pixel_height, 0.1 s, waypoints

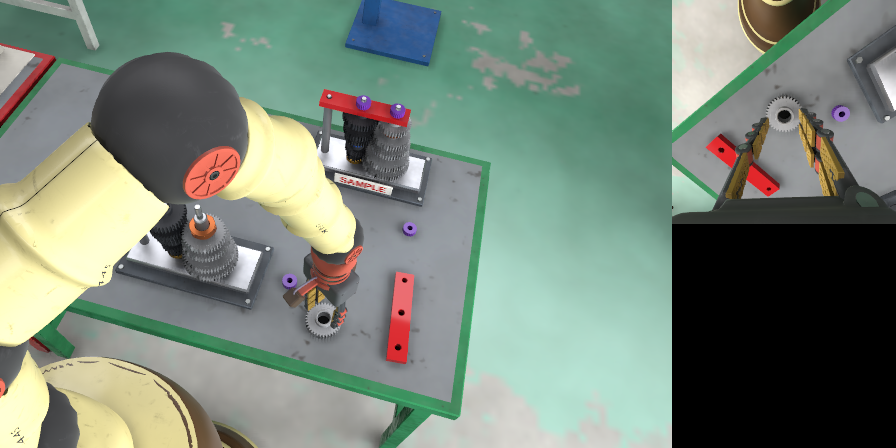R 46 939 392, 0 100 0, -67 0 74, 49. Base. Camera 1007, 6 85 53, 100 -7 0

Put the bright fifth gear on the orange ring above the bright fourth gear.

R323309060500499500500 B500501500
